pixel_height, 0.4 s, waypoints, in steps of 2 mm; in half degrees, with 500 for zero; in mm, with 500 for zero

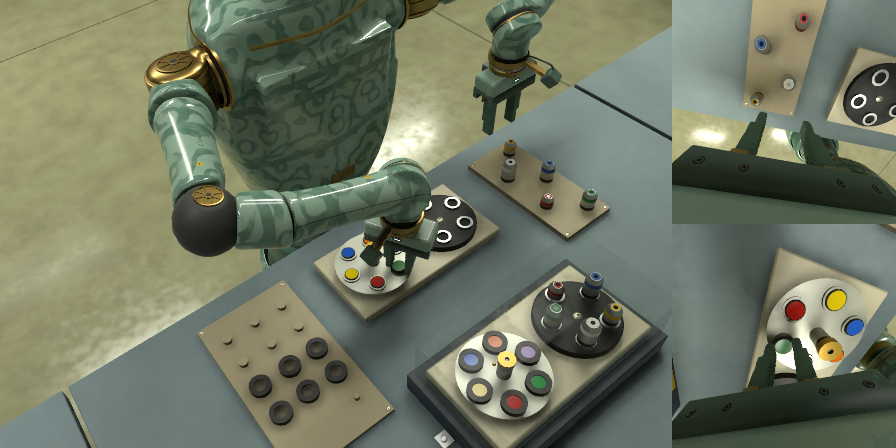R 40 859 678, -2 99 12, -91 -7 40, 24. L 248 779 944, 0 100 0, -81 0 -59, 47. Camera 1764, -6 74 67, 100 8 0

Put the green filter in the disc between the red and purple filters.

R399262451500500499496 L498120492500499500500
